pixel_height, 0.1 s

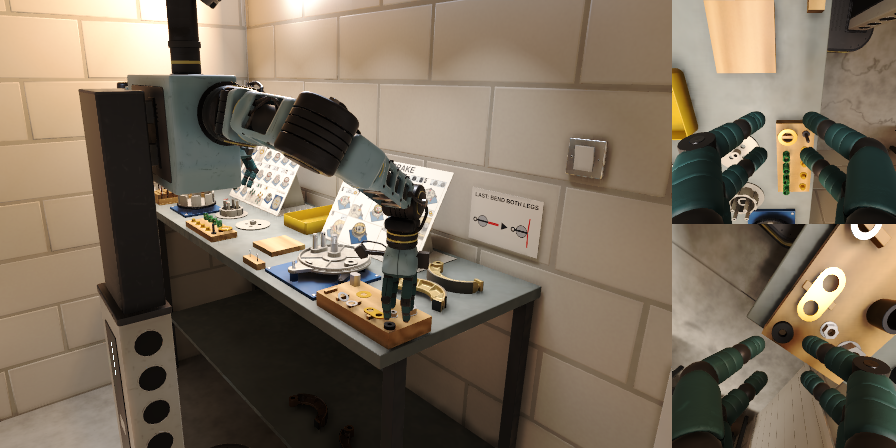R 126 447 905, 0 100 0, 28 0 96, 31, tips 19 -24 131, 19 24 131, -19 24 131, -19 -24 131. L -299 327 1525, -1 100 0, -81 0 -59, 32, tips 19 24 131, 19 -24 131, -19 -24 131, -19 23 131. Base. Camera 527, 0 29 96, 100 0 0

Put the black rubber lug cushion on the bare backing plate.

R398307080500500500529t500482503i500520503m500520503r500480503 L238182200t500501500i500500500m500499500r500501500 B500500500
